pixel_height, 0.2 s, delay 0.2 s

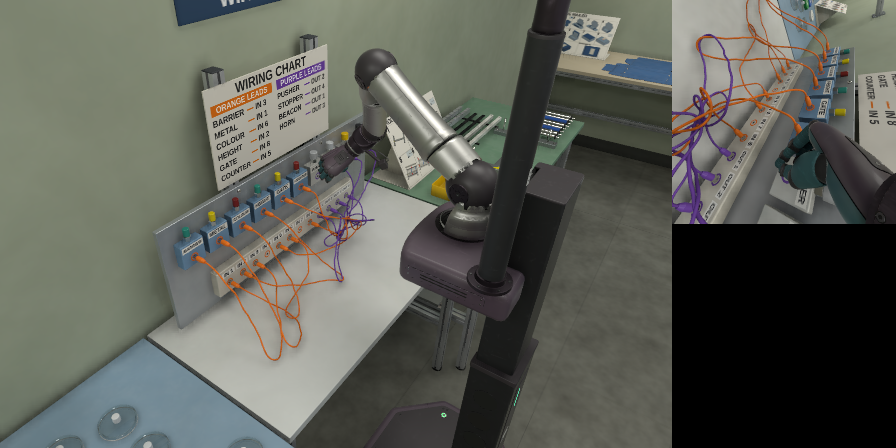R -29 815 1409, -35 78 51, -71 14 -69, 0, tips 10 45 123, 18 49 124, 6 43 71, -10 40 63, -21 39 57. Base. Camera 1055, 0 58 82, 100 0 0

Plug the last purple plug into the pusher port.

R337190242494530506519t505478502i497522501m500500504r500500503l500500502 B500500500
